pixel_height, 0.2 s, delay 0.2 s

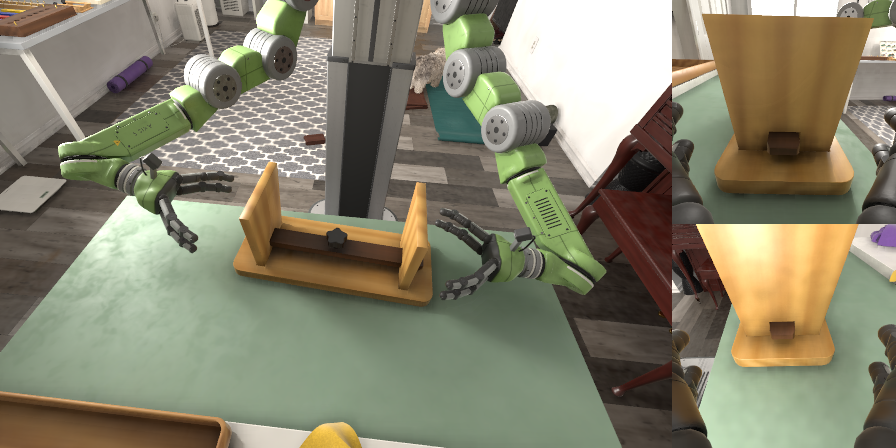R -237 472 452, 92 35 -16, -17 0 -99, 126, tips 18 -87 138, 18 87 139, -18 87 139, -18 -87 139. L 227 483 374, -99 0 16, 16 0 99, 126, tips 18 91 135, 18 -91 136, -18 -91 136, -18 91 136. Base. Camera 572, 3 74 67, 100 -4 0

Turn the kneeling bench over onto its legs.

R228215090497500485500t500499499i500501499m500501499r500499499 L433249082t500499501i500502501m500502501r500499501 B500500500
